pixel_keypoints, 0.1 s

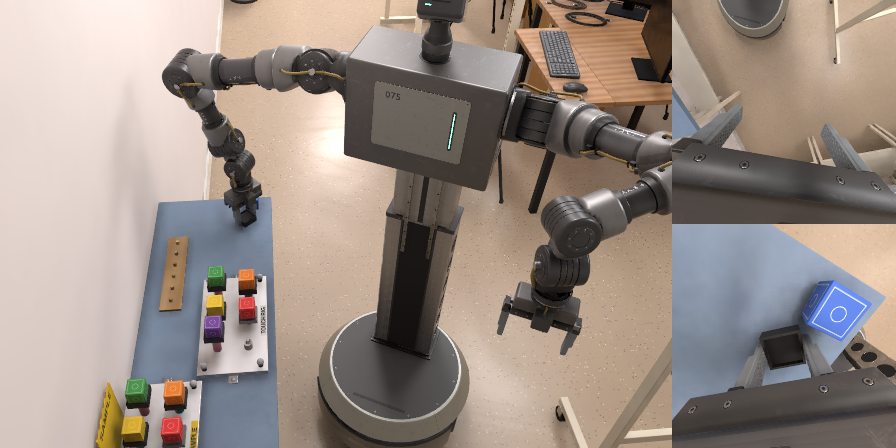R -283 -22 1948, -2 72 70, 71 -48 51, 47. L 380 219 1201, -2 72 70, 93 27 -26, 110. Base. Camera 1359, 2 -72 -70

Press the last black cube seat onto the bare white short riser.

R406445500402495501417482499 L710609500 B500500500
